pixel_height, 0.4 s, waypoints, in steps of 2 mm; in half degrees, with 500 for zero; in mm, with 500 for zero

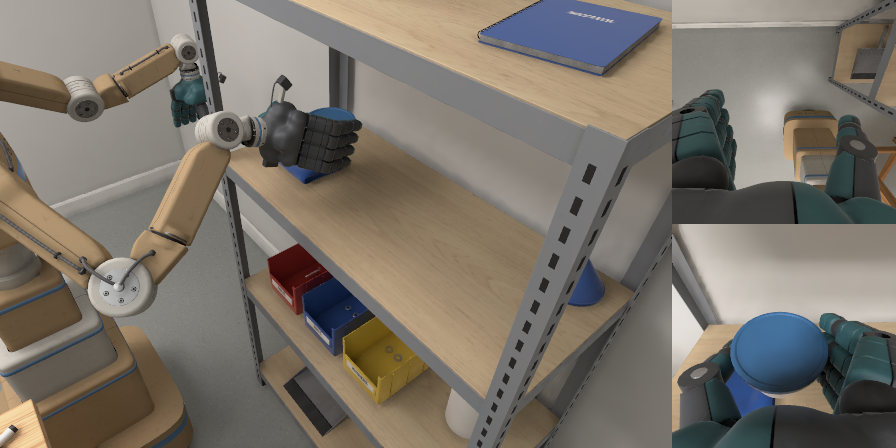R -12 554 963, 78 31 55, 58 0 -82, 105, tips 0 -71 181, 43 60 183, 14 60 183, -14 59 183, -43 59 183. L -449 823 1457, 0 100 0, 61 0 -79, 156, tips 0 97 180, 43 -93 183, 14 -93 183, -14 -93 183, -43 -93 183. Camera 1718, 0 65 76, 100 0 0

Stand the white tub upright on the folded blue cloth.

R308126571502487498485t500514501i500493500m500493500r500493500l500493500 L200127448
